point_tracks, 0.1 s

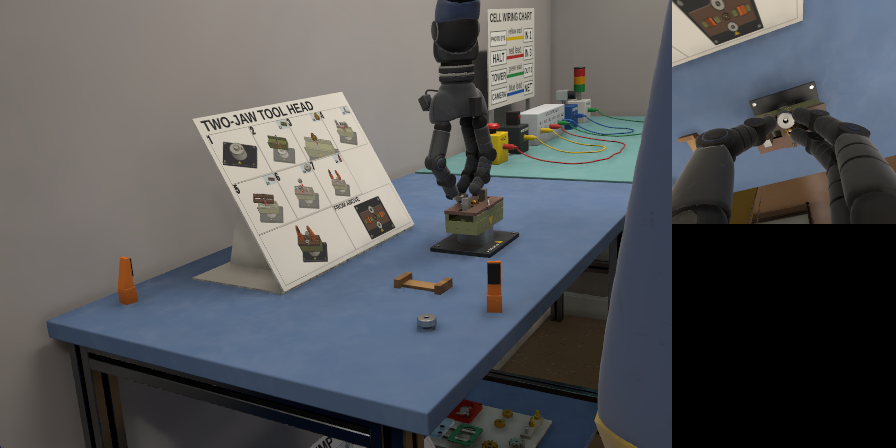R 217 -69 1292, 7 97 25, 81 -20 56, 19, tips 0 -21 177, 15 20 178, -15 20 178. Camera 1233, -7 -97 -25
0: (457.0, 114.7, 1.262)
1: (451.2, 185.3, 1.281)
2: (466.9, 181.5, 1.302)
3: (0.000, -0.021, 0.177)
4: (0.015, 0.020, 0.178)
5: (-0.015, 0.020, 0.178)

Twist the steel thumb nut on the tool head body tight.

0: (456.8, 114.4, 1.262)
1: (454.7, 185.4, 1.276)
2: (463.1, 180.9, 1.307)
3: (0.000, -0.022, 0.177)
